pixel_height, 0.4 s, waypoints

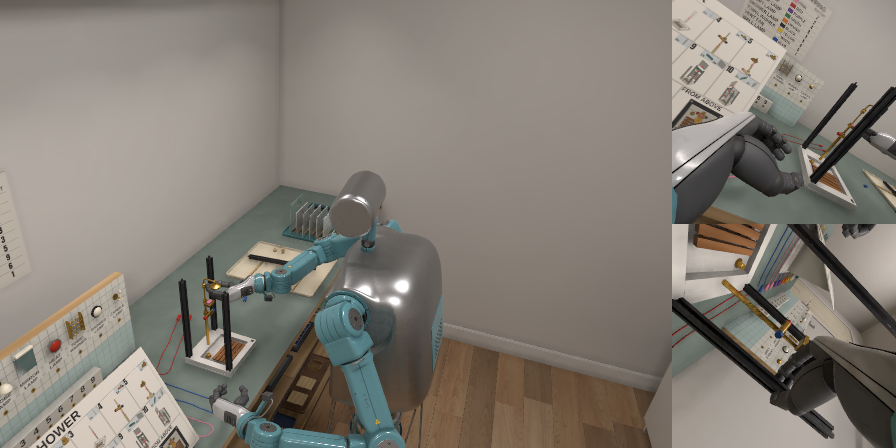R -346 925 1316, -92 3 38, -38 0 -92, 10, tips 12 33 124, 21 57 126, 5 58 125. L -221 1014 971, -4 26 96, 100 0 4, 31, tips 15 -23 125, 21 -70 125, 4 -70 125. Base. Camera 1125, 3 46 89, 100 -6 0

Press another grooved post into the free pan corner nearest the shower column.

R212290184500500497490t505522492i499485494m500494497 L231389111500500500499t500500500i500500500m500500500 B500500500
